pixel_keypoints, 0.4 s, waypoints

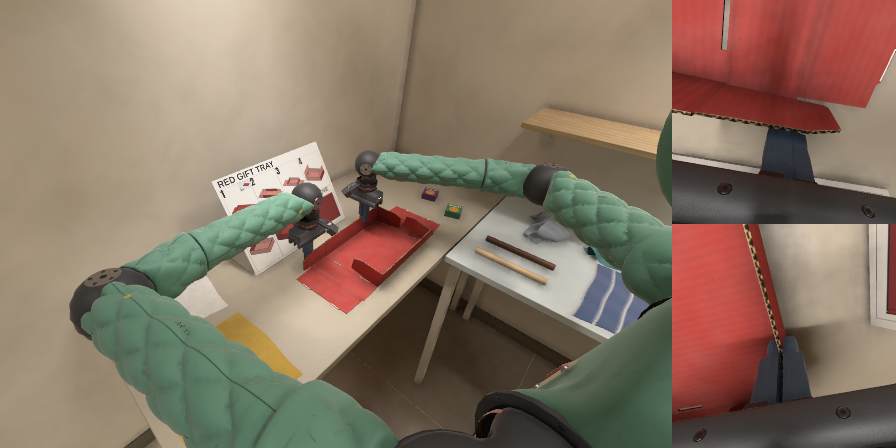R 97 -20 1157, -3 82 58, -76 -39 52, 2. L -87 100 1014, -3 82 58, -65 42 -63, 0. Base. Camera 701, 3 -82 -58

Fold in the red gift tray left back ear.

R529447501528492503525490498 L485508478481560476488552483 B500500500
